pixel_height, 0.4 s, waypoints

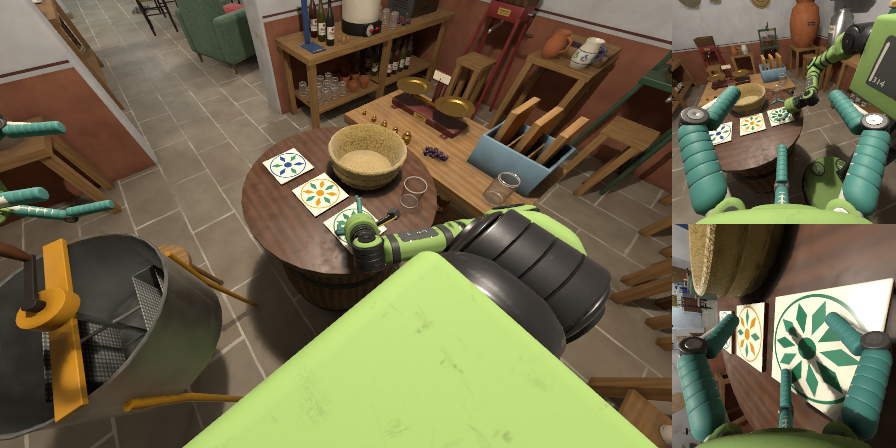R 60 557 401, -4 57 82, 87 43 -26, 102. L -305 194 197, 93 9 36, 36 -41 -83, 102. Camera 597, 0 83 55, 100 0 0

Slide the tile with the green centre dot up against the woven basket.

R369207032500500498500 L079174403500500500500
